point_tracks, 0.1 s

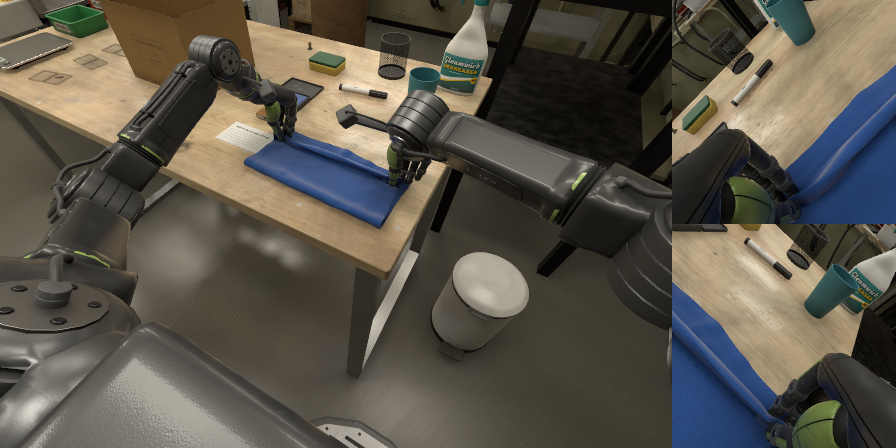R 117 -93 639, -4 61 79, 30 -74 59, 0, tips 17 38 125, 22 54 127, 3 51 127, -12 47 122, -28 49 110. L -116 -204 728, 1 62 78, -67 58 -46, 1, tips 15 -37 125, 20 -55 126, 3 -53 127, -13 -47 122, -28 -49 109. Camera 1344, 0 -63 -78
0: (407.2, 123.8, 0.544)
1: (393.0, 179.1, 0.633)
2: (395.0, 172.5, 0.645)
3: (0.017, 0.038, 0.125)
4: (0.022, 0.054, 0.127)
5: (0.003, 0.051, 0.127)
6: (-0.012, 0.047, 0.122)
7: (-0.028, 0.049, 0.110)
10: (275.4, 80.9, 0.634)
11: (280.0, 134.7, 0.723)
12: (287.0, 130.4, 0.732)
13: (0.015, -0.037, 0.125)
14: (0.020, -0.055, 0.126)
15: (0.003, -0.053, 0.127)
16: (-0.013, -0.047, 0.122)
17: (-0.028, -0.049, 0.109)

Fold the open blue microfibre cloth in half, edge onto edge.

0: (407.2, 124.0, 0.544)
1: (393.1, 179.3, 0.633)
2: (395.1, 172.6, 0.645)
3: (0.017, 0.054, 0.119)
4: (0.020, 0.044, 0.123)
5: (0.004, 0.045, 0.123)
6: (-0.012, 0.050, 0.122)
7: (-0.028, 0.051, 0.110)
10: (275.4, 81.0, 0.634)
11: (280.2, 134.6, 0.723)
12: (286.8, 130.5, 0.732)
13: (0.017, -0.054, 0.119)
14: (0.020, -0.045, 0.123)
15: (0.004, -0.047, 0.124)
16: (-0.013, -0.049, 0.122)
17: (-0.029, -0.051, 0.109)
